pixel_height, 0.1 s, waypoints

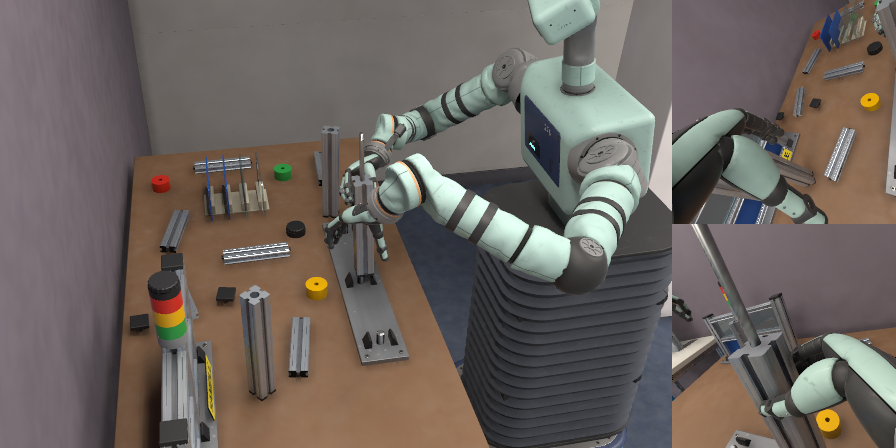R 60 898 1358, 16 42 -89, -98 0 -18, 32, tips 11 21 107, 19 67 108, 3 64 108. L 40 818 1074, 1 100 1, 89 0 -45, 81, tips 13 10 103, 18 -89 104, 3 -90 105. Base. Camera 1142, 0 58 81, 100 0 0

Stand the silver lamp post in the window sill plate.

R360198244500500500485t505531491i499486498m501482494 L357247324499499501500 B500500500
